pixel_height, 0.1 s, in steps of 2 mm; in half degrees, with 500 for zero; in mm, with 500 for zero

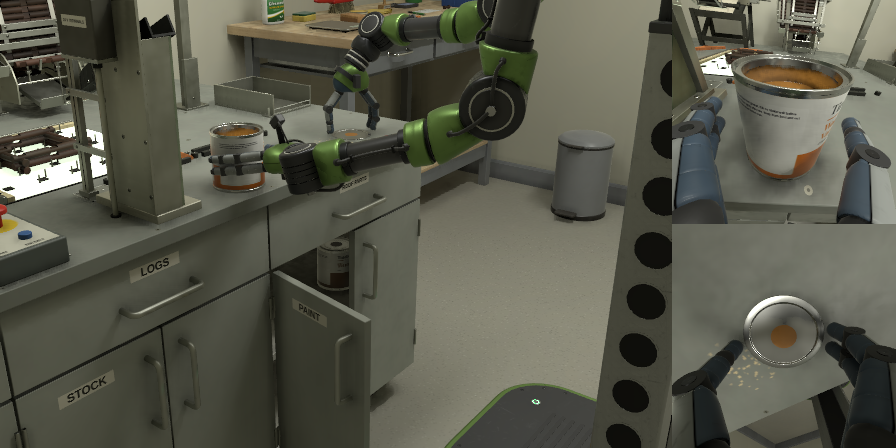R 36 485 1849, 1 100 0, 93 -1 36, 92, tips 0 -55 146, 12 54 147, -12 54 147. L -185 446 1457, -77 16 62, 63 0 78, 126, tips 0 75 145, 12 -74 147, -12 -74 147. Camera 1310, 0 38 93, 100 0 0

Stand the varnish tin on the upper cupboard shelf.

R350128408500500500501t500500500i500500500m500500500 L235156430500500500500t500500500i500500500m500500500
